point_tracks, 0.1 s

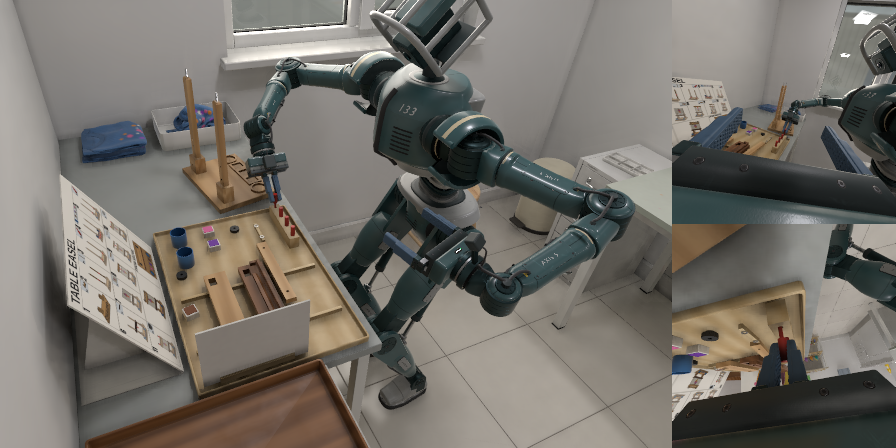R -173 -75 1394, 26 96 -7, 90 -21 37, 10. L 142 6 947, -70 -57 44, 70 -40 59, 110. Base. Camera 876, 6 -79 -61
0: (263.7, 156.2, 1.403)
1: (269.1, 197.5, 1.389)
2: (279.2, 195.5, 1.400)
10: (458.8, 263.4, 0.895)
11: (428.4, 212.8, 0.986)
12: (387.2, 240.1, 0.909)
base: (0.000, 0.000, 0.000)

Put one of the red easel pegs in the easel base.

0: (263.3, 152.5, 1.395)
1: (270.3, 193.7, 1.383)
2: (277.1, 192.3, 1.391)
10: (459.0, 263.4, 0.895)
11: (428.5, 212.8, 0.986)
12: (387.3, 240.2, 0.909)
